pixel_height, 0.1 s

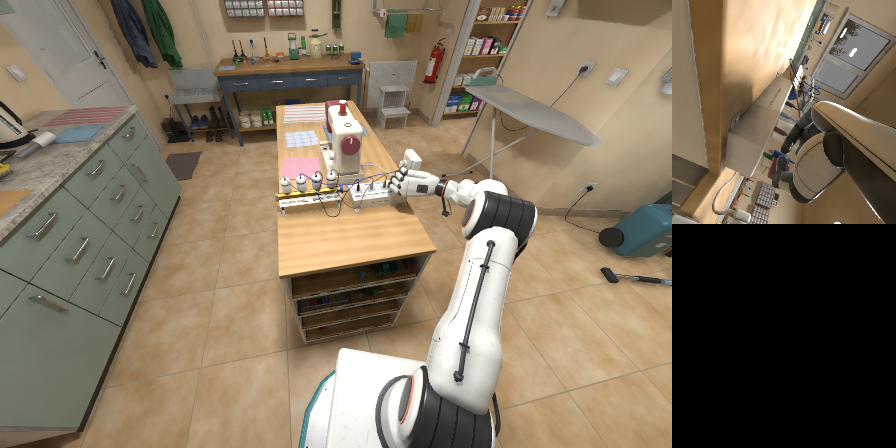R 269 592 820, -28 23 93, -96 -4 -28, 0, tips 24 51 155, 26 79 157, 10 63 96, -14 58 85, -30 57 77. Camera 686, 0 74 68, 100 0 0

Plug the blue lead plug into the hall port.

R396177092500500500501t500503498i501497499m500500500r500500500l500500500
